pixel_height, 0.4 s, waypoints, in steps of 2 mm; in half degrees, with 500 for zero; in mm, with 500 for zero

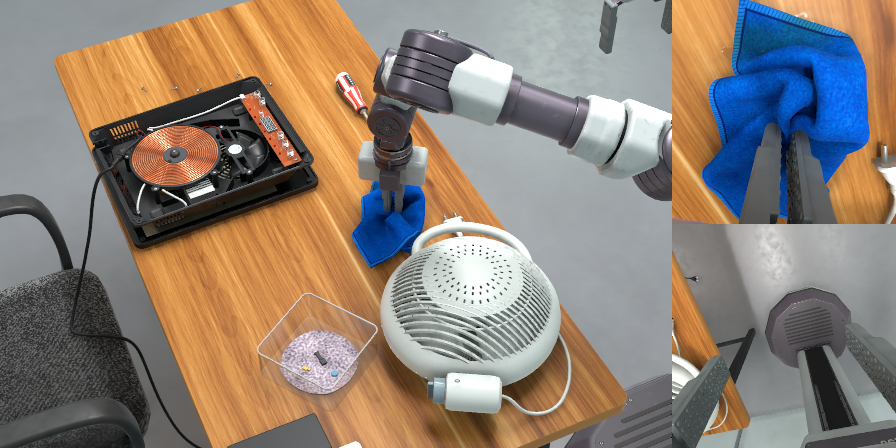R 432 1109 1425, 0 100 0, 92 0 39, 104. L 43 1407 1339, 0 100 0, 98 0 -20, 8. Camera 2171, -3 73 68, 100 4 0

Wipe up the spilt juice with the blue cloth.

R636033531 L406213381500500500497
